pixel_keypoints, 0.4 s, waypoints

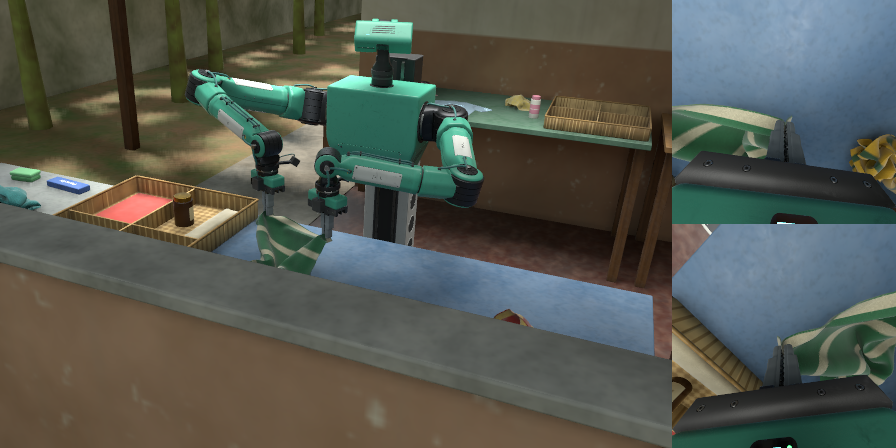R -204 -40 1948, -2 91 42, 65 33 -69, 3. L -25 25 1824, -2 91 42, 71 31 -63, 3. Base. Camera 903, 2 -91 -41

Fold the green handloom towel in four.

R430394489427449490435452489 L494419496498481496489477497 B500500500
